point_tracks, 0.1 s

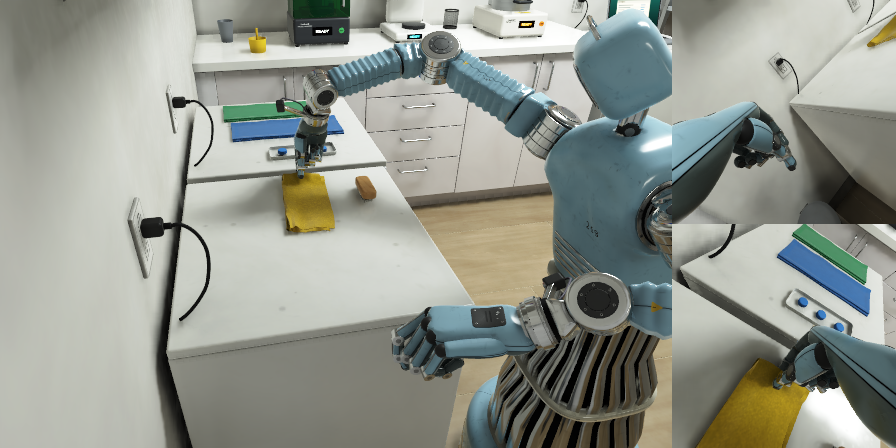R -94 -134 1257, -6 100 2, -20 -3 98, 0, tips 17 74 127, 18 97 127, 7 70 70, -10 63 63, -22 62 54. L 125 201 678, -17 82 55, 97 22 -3, 8, tips 17 -66 127, 16 -112 128, 6 -69 81, -9 -63 72, -20 -61 63. Camera 600, 0 -84 -54
0: (302.0, 126.8, 1.255)
1: (300.0, 171.9, 1.247)
2: (299.1, 172.5, 1.267)
3: (0.017, 0.074, 0.127)
4: (0.018, 0.097, 0.127)
5: (0.007, 0.070, 0.070)
6: (-0.010, 0.063, 0.063)
7: (-0.022, 0.062, 0.054)
10: (447.9, 302.7, 0.612)
11: (432.4, 365.9, 0.678)
12: (413.2, 361.4, 0.679)
13: (0.017, -0.066, 0.127)
14: (0.016, -0.112, 0.128)
15: (0.006, -0.069, 0.081)
16: (-0.009, -0.063, 0.072)
17: (-0.020, -0.061, 0.063)

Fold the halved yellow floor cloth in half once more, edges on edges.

0: (302.1, 126.8, 1.255)
1: (300.4, 171.7, 1.239)
2: (298.7, 172.7, 1.275)
3: (0.016, 0.061, 0.128)
4: (0.017, 0.117, 0.127)
5: (0.007, 0.069, 0.076)
6: (-0.010, 0.063, 0.071)
7: (-0.021, 0.061, 0.058)
10: (447.8, 302.8, 0.612)
11: (432.1, 365.9, 0.678)
12: (413.5, 361.5, 0.679)
13: (0.017, -0.067, 0.127)
14: (0.016, -0.112, 0.127)
16: (-0.010, -0.063, 0.072)
17: (-0.020, -0.061, 0.062)
